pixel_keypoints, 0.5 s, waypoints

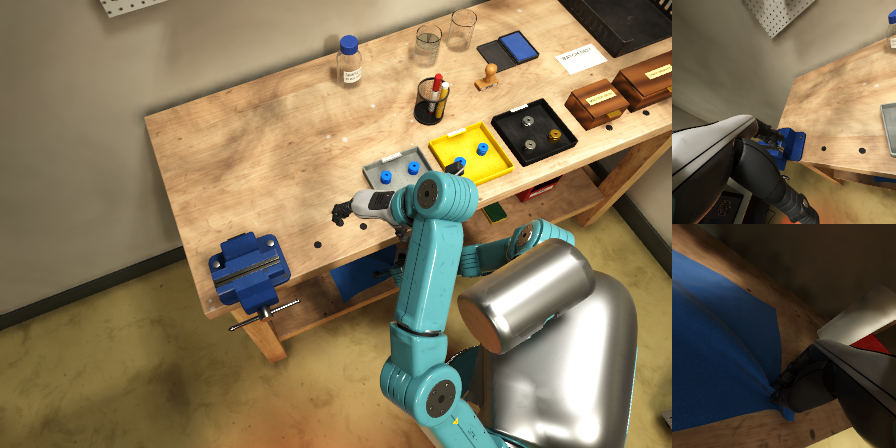R 234 156 1771, 4 44 89, 23 -88 42, 0, tips 14 38 125, 22 48 125, 5 48 125. L 66 5 862, 3 45 89, 93 32 -19, 96, tips 15 12 123, 21 -106 124, 4 -106 125. Camera 1919, -3 -45 -89

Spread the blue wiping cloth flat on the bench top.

R563558462562580465562572465t506538479i496475486m500488493 L538452500
